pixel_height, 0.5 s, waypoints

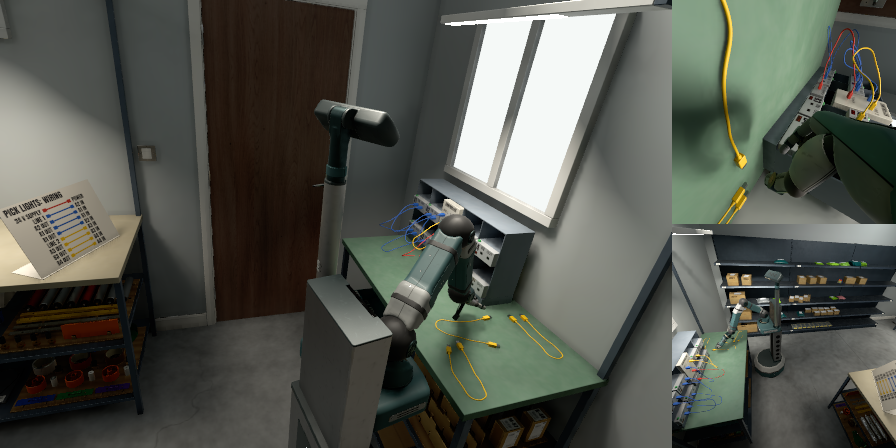R 655 841 1205, 86 51 10, -17 10 98, 21, tips 15 22 124, 15 72 126, 7 43 74. Base. Camera 918, 4 41 91, 100 -10 0

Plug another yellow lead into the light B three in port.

R478306059500500500499t500500500i500500500m500500500 B500500500
